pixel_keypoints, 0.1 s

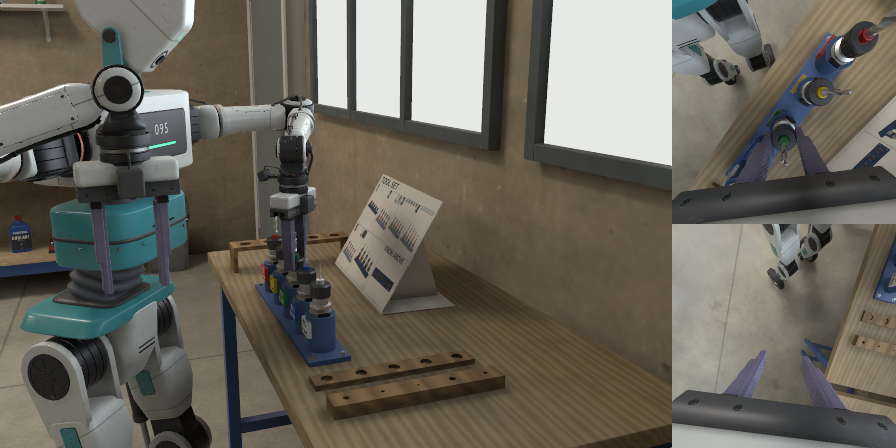R -276 77 900, 1 97 24, 91 -11 40, 64. L -93 88 1490, 1 97 24, 44 -22 87, 41. Base. Camera 580, -1 -97 -24

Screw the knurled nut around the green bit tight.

R293454500 L457479501465551496452560504 B500500500
